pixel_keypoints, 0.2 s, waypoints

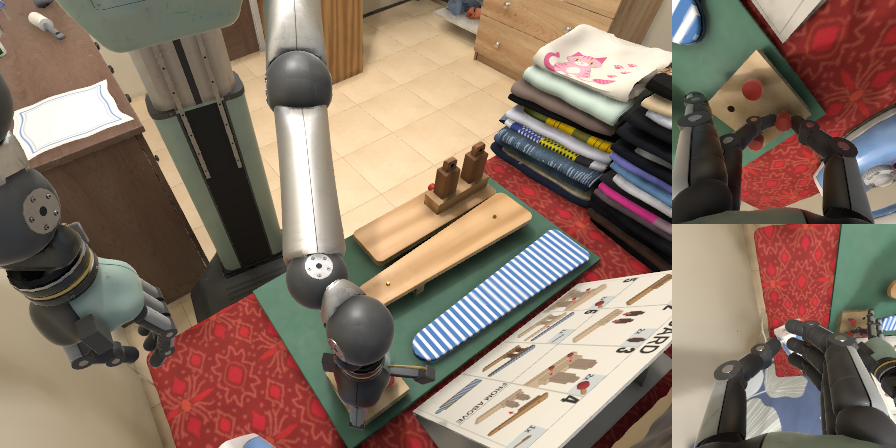R -226 140 472, 7 64 77, 83 -46 31, 6, tips 0 -13 145, 23 11 146, 0 11 146, -23 11 146. L 42 269 644, 6 64 76, -20 76 -62, 12, tips 0 15 144, 23 -90 139, 0 -14 146, -23 -90 139. Camera 730, -6 -64 -76

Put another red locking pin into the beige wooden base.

R248600500291691499316670502t500500500i500501501m500501501r500501501 L525712501525766505527746494t500479490i500500500m500531483r500500500
